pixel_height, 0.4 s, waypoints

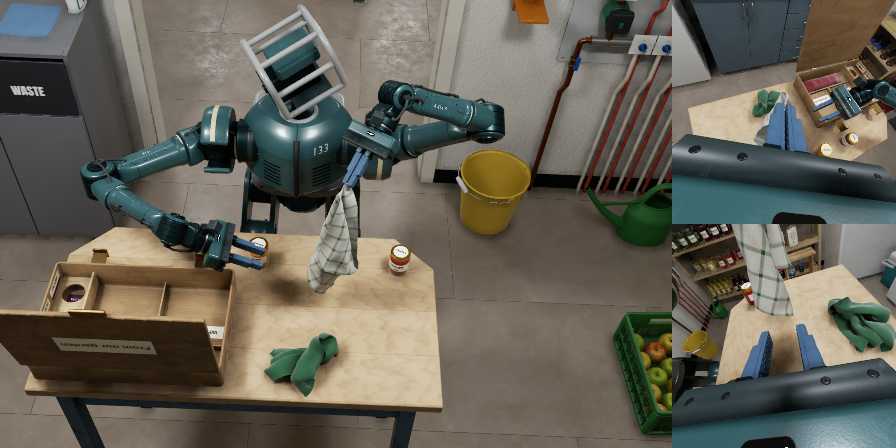R -138 1411 1120, 91 40 -6, -7 2 -100, 32. L 66 1174 1148, -46 57 -68, -83 0 56, 2. Base. Camera 1586, 2 75 66, 100 -3 0

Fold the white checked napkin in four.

R259257174498496496498 L349180412500495500499
